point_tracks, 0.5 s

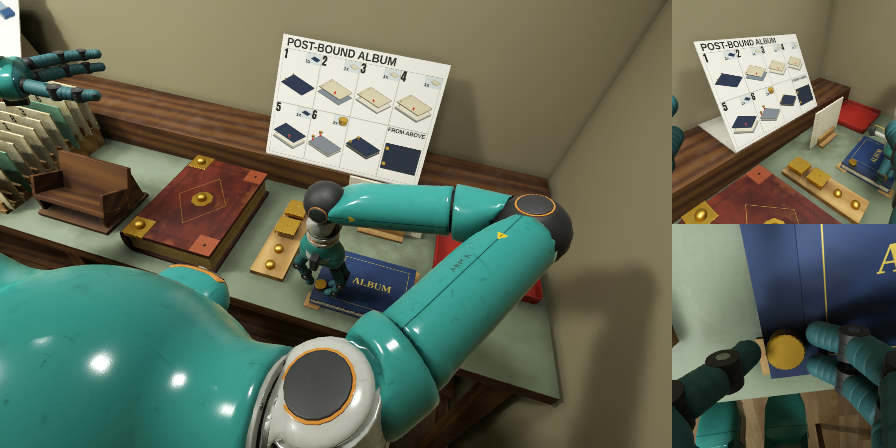R -33 125 752, -7 69 72, 93 31 -21, 29, tips 0 -24 146, 12 22 146, -12 22 146. L -416 -251 602, 91 -19 37, 39 67 -64, 126, tips 0 75 145, 12 -74 147, -12 -74 147. Base. Camera 676, 7 -69 -72
0: (321.5, 245.8, 0.665)
1: (309.0, 277.9, 0.757)
2: (330.0, 285.8, 0.747)
3: (0.000, -0.024, 0.146)
4: (0.012, 0.022, 0.146)
5: (-0.012, 0.022, 0.146)
10: (2.6, 78.1, 0.558)
11: (88.9, 94.3, 0.555)
12: (93.0, 59.8, 0.648)
13: (0.000, 0.075, 0.145)
14: (0.012, -0.074, 0.147)
15: (-0.012, -0.074, 0.147)
base: (0.000, 0.000, 0.000)

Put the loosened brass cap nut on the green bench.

0: (322.1, 245.2, 0.666)
1: (319.3, 272.5, 0.769)
2: (320.6, 291.5, 0.736)
10: (2.7, 78.2, 0.558)
11: (89.0, 94.4, 0.556)
12: (93.1, 59.9, 0.649)
